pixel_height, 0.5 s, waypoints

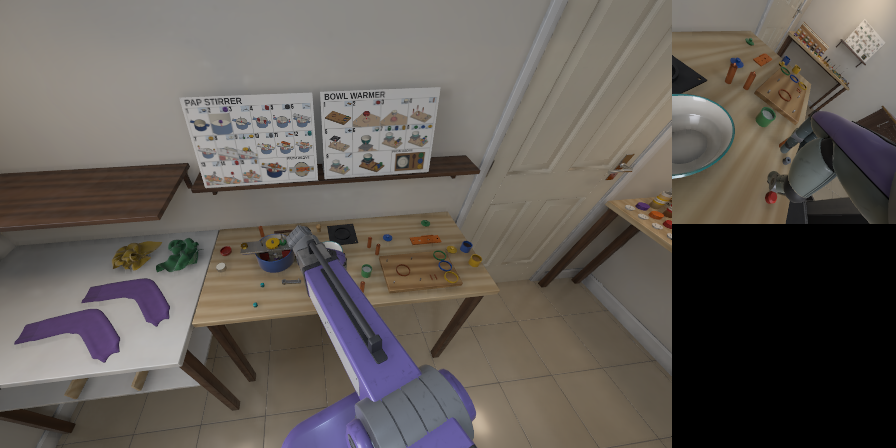R 0 789 582, 1 100 1, 100 -2 7, 14, tips 15 24 122, 15 71 123, 6 36 87, -8 31 78, -18 32 70. Base. Camera 892, 0 69 73, 100 0 0

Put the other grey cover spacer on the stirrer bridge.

R350281090500544501499t500500500i500500500m500500500r500500499l500501500
